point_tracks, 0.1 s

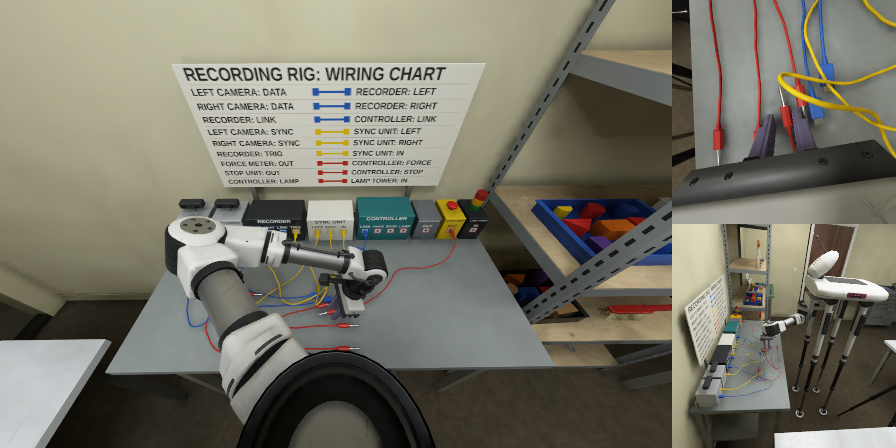R -6 255 661, -41 69 60, -21 -71 68, 24. Base. Head 0 46. Camera 672, 0 -70 -72
0: (351.2, 288.6, 0.589)
1: (334.5, 317.0, 0.646)
2: (331.4, 302.5, 0.676)
base: (0.000, 0.000, 0.000)
head: (0.000, 0.798)

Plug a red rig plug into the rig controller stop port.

0: (351.0, 289.3, 0.592)
1: (334.4, 317.5, 0.649)
2: (331.4, 303.1, 0.679)
head: (0.002, 0.798)
